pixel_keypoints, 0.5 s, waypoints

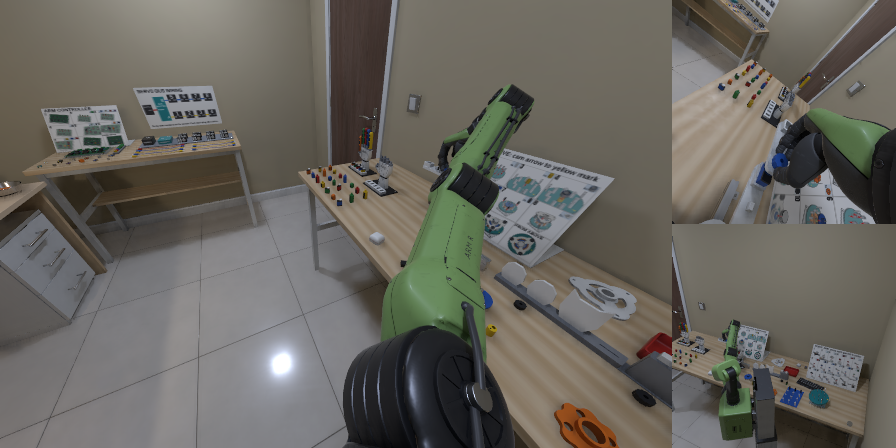R 356 -174 705, 7 77 63, -33 -58 74, 17, tips 14 31 124, 24 63 125, 6 62 125, -10 40 61. Base. Head -60 35. Camera 503, 0 -82 -57

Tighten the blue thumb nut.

R624355520612418508610414495t503510497i499494498m500496498r500500497 B500500500 E500500
